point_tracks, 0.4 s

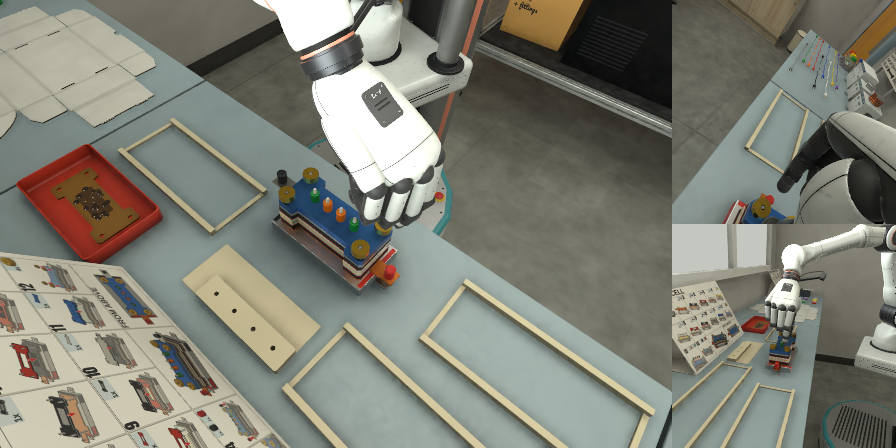R 64 -26 536, -3 58 82, 73 57 -38, 17, tips 21 39 177, 21 94 178, 9 62 105, -14 57 94, -31 56 84. Base. Camera 561, 2 -57 -82
0: (397.0, 135.6, 0.438)
1: (372.3, 195.9, 0.543)
2: (393.7, 211.3, 0.529)
3: (0.021, 0.039, 0.177)
4: (0.021, 0.094, 0.178)
5: (0.009, 0.062, 0.105)
6: (-0.014, 0.057, 0.094)
7: (-0.031, 0.056, 0.084)
base: (0.000, 0.000, 0.000)

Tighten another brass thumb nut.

0: (395.9, 158.7, 0.464)
1: (373.5, 212.2, 0.569)
2: (394.7, 226.0, 0.556)
3: (0.021, 0.040, 0.177)
4: (0.022, 0.093, 0.178)
7: (-0.030, 0.056, 0.084)
